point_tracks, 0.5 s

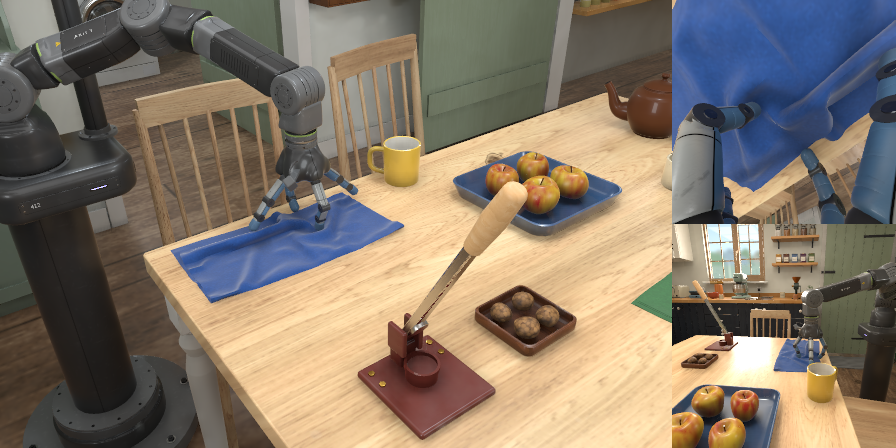R -59 -20 1183, 3 85 52, -56 -42 71, 72, tips 0 -46 146, 114 0 129, 0 42 146, -115 0 129. Camera 603, -4 -86 -51
0: (301.5, 157.4, 1.120)
1: (317.8, 222.5, 1.150)
2: (293.2, 203.7, 1.215)
3: (0.000, -0.046, 0.146)
4: (0.114, 0.000, 0.129)
5: (0.000, 0.042, 0.146)
6: (-0.115, 0.000, 0.129)

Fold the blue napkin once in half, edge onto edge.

0: (300.1, 139.0, 1.101)
1: (317.1, 205.9, 1.130)
2: (291.5, 187.3, 1.197)
3: (0.000, -0.045, 0.147)
4: (0.115, 0.000, 0.129)
5: (0.000, 0.045, 0.146)
6: (-0.116, 0.000, 0.128)
